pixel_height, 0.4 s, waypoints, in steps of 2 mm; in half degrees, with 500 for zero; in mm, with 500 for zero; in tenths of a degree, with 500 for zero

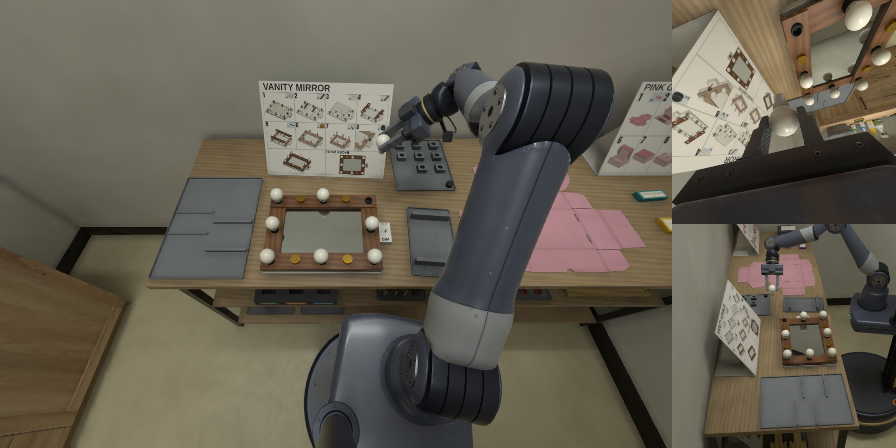R 131 481 566, -68 73 5, -6 1 -100, 38. Base. Camera 1515, 0 85 53, 100 0 0

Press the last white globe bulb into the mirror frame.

R372178467499489500463 B500500500
